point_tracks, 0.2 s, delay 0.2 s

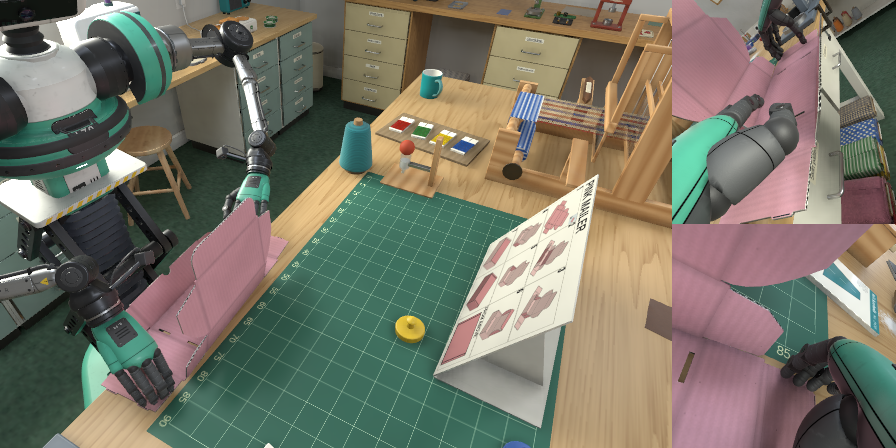R -332 267 790, -3 77 64, 76 43 -49, 72, tips 9 7 124, 21 93 126, 4 93 124, -12 95 121, -28 96 106. L -223 12 1102, -5 93 36, 8 -35 93, 45, tips 52 -88 75, 27 -144 97, 4 -153 102, -18 -145 98, -40 -122 86. Base. Camera 1615, 3 -77 -64
0: (132.8, 330.3, 0.714)
1: (136.8, 356.7, 0.812)
2: (165.1, 386.9, 0.768)
3: (0.009, 0.007, 0.124)
4: (0.021, 0.093, 0.126)
5: (0.004, 0.093, 0.124)
6: (-0.012, 0.095, 0.121)
7: (-0.028, 0.096, 0.106)
10: (245.3, 181.5, 1.059)
11: (249.8, 223.2, 1.133)
12: (242.7, 232.6, 1.072)
13: (0.052, -0.088, 0.075)
14: (0.027, -0.144, 0.097)
15: (0.004, -0.153, 0.102)
16: (-0.018, -0.145, 0.098)
17: (-0.040, -0.122, 0.086)
base: (0.000, 0.000, 0.000)

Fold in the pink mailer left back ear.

0: (134.3, 334.9, 0.722)
1: (136.4, 358.3, 0.823)
2: (166.4, 391.0, 0.777)
3: (0.015, 0.001, 0.124)
4: (0.021, 0.094, 0.126)
5: (0.004, 0.093, 0.125)
10: (230.0, 176.3, 1.057)
11: (234.5, 219.2, 1.127)
12: (225.7, 227.6, 1.066)
13: (0.052, -0.088, 0.074)
15: (0.005, -0.154, 0.102)
16: (-0.017, -0.145, 0.097)
17: (-0.040, -0.123, 0.085)
